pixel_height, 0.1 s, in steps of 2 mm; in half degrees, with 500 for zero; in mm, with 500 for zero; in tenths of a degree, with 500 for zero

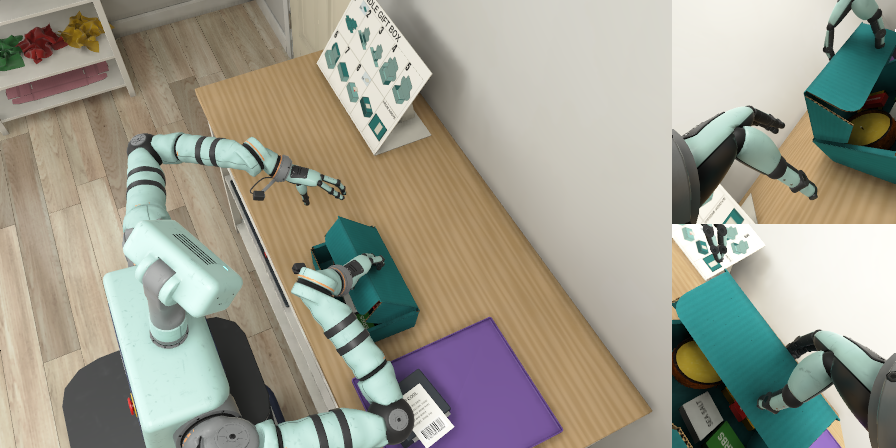R 72 1185 617, 24 95 18, 75 -30 59, 61, tips 13 3 105, 18 76 105, 4 76 105. L -19 1188 827, 46 88 -10, -88 47 10, 81, tips 13 10 103, 18 -87 105, 3 -89 105. Base. Camera 2202, 1 84 54, 100 -1 0

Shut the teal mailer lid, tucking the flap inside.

R363274508500500500497t500503501i500500500m500500500 L324201500481483521500t500499500i500500500m501502500 B500500500
